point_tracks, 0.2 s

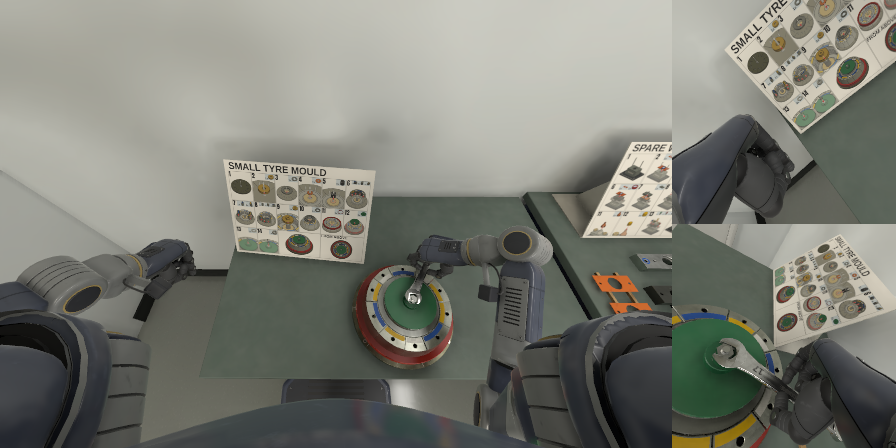R 228 122 621, -5 56 82, -87 -42 24, 4, tips 18 32 107, 18 59 109, 6 44 70, -10 41 62, -21 40 57. L -346 113 564, 0 56 83, -17 82 -55, 0, tips 21 -44 81, 17 -46 124, 6 -44 74, -10 -40 66, -22 -39 60. Base. Head 0 56. Camera 705, 0 -56 -83
0: (440.6, 247.3, 0.522)
1: (426.2, 271.4, 0.618)
2: (417.2, 267.0, 0.624)
3: (0.018, 0.032, 0.107)
4: (0.018, 0.059, 0.109)
5: (0.006, 0.044, 0.070)
6: (-0.010, 0.041, 0.062)
7: (-0.021, 0.040, 0.057)
10: (158.9, 246.2, 0.465)
11: (188.0, 274.2, 0.559)
12: (192.2, 266.5, 0.570)
13: (0.021, -0.044, 0.081)
14: (0.017, -0.046, 0.124)
15: (0.006, -0.044, 0.074)
16: (-0.010, -0.040, 0.066)
17: (-0.022, -0.039, 0.060)
base: (0.000, 0.000, 0.000)
head: (0.002, 0.972)

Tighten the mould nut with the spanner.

0: (447.1, 250.9, 0.516)
1: (430.6, 274.1, 0.613)
2: (423.5, 269.4, 0.620)
3: (0.018, 0.034, 0.105)
4: (0.019, 0.054, 0.106)
5: (0.006, 0.043, 0.069)
7: (-0.021, 0.040, 0.056)
10: (158.7, 246.4, 0.465)
11: (187.8, 274.4, 0.559)
12: (192.1, 266.7, 0.570)
14: (0.017, -0.047, 0.124)
15: (0.006, -0.043, 0.075)
16: (-0.010, -0.040, 0.067)
